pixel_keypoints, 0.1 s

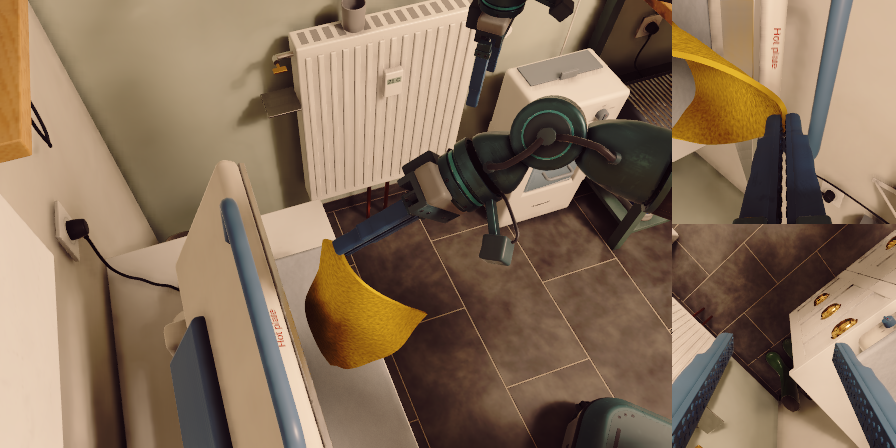R 235 -230 891, 3 56 83, -45 75 -49, 80. L 13 23 616, -76 45 47, -57 -11 -82, 2. Camera 1825, -2 -56 -83

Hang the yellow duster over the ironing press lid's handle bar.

R660189500653258500634315500 L605463467499527461507533456
